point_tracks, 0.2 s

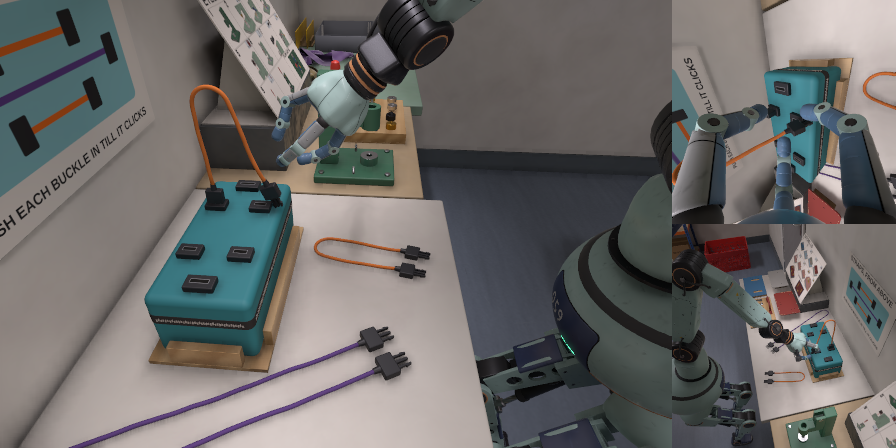R -73 -117 645, -69 52 51, 52 84 -14, 44, tips 0 -30 147, 26 15 147, -26 15 147. Base. Camera 499, 0 -80 -61
0: (341.9, 97.4, 0.584)
1: (278.6, 132.2, 0.650)
2: (299.2, 165.3, 0.640)
3: (0.000, -0.030, 0.147)
4: (0.026, 0.015, 0.147)
5: (-0.026, 0.015, 0.147)
base: (0.000, 0.000, 0.000)

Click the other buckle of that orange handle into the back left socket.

0: (338.0, 99.3, 0.563)
1: (280.4, 136.0, 0.642)
2: (300.2, 169.2, 0.630)
5: (-0.025, 0.016, 0.146)
